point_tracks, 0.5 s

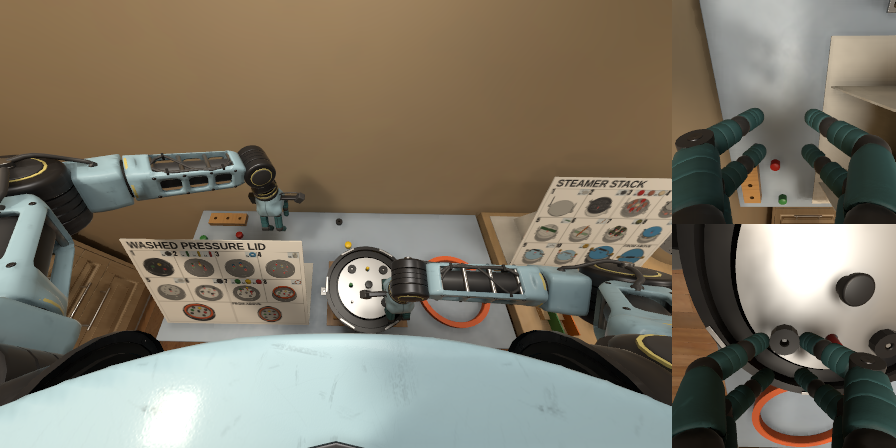R 156 212 613, 8 48 87, -4 -87 49, 24, tips 18 -20 131, 19 21 131, -19 17 131, -19 -17 131. L -171 -12 667, 0 49 87, -3 87 -49, 34, tips 18 25 131, 19 -25 131, -19 -25 131, -19 25 131. Base. Head 0 60. Camera 730, 0 -49 -87
0: (399.3, 291.0, 0.509)
1: (393.4, 309.2, 0.602)
2: (390.7, 292.4, 0.624)
3: (0.018, -0.020, 0.131)
4: (0.019, 0.021, 0.131)
5: (-0.019, 0.017, 0.131)
6: (-0.019, -0.017, 0.131)
10: (267.2, 194.6, 0.562)
11: (276.2, 226.9, 0.653)
12: (279.0, 211.3, 0.680)
13: (0.018, 0.025, 0.131)
14: (0.019, -0.025, 0.131)
15: (-0.019, -0.025, 0.131)
16: (-0.019, 0.025, 0.131)
base: (0.000, 0.000, 0.000)
head: (-0.001, 1.052)

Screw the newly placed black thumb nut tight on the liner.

0: (399.9, 292.8, 0.508)
1: (391.4, 308.2, 0.605)
2: (393.6, 299.6, 0.615)
3: (0.018, 0.004, 0.120)
4: (0.019, -0.014, 0.113)
5: (-0.019, -0.014, 0.114)
6: (-0.019, 0.016, 0.113)
10: (267.2, 194.7, 0.562)
11: (276.2, 227.0, 0.653)
12: (279.0, 211.3, 0.680)
13: (0.018, 0.026, 0.131)
15: (-0.019, -0.024, 0.131)
